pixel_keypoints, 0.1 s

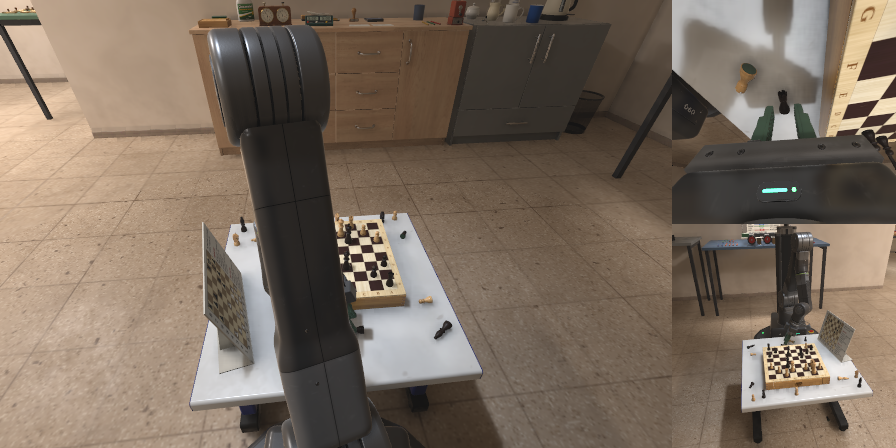R 34 221 749, 40 73 55, 3 -61 79, 28. Base. Camera 1075, 0 -79 -61

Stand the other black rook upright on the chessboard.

R491602509514663509514636509 B500500500
